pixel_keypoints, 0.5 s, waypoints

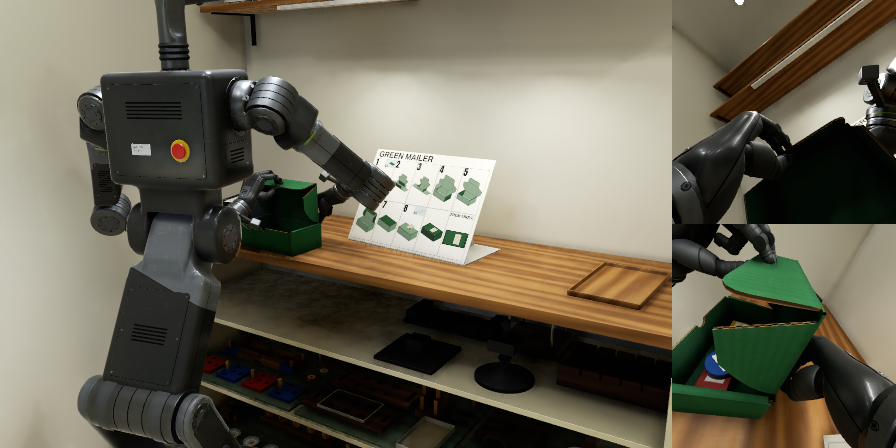R -67 7 1961, -31 94 17, -57 -32 76, 0, tips 15 42 124, 23 48 125, 6 47 124, -10 43 56, -22 42 51. L -173 -117 1925, 65 -13 75, -3 98 19, 0, tips 15 -42 123, 23 -54 123, 5 -54 124, -10 -43 56, -22 -42 51. Base. Camera 1367, -3 -97 -25

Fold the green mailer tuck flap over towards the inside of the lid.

R489446500479503500475500500t502517493i499493497m499495497r500500500l500500500 L414458507444452505444442505t502476489i499511496m500515492r500500500l501501501 B500500500
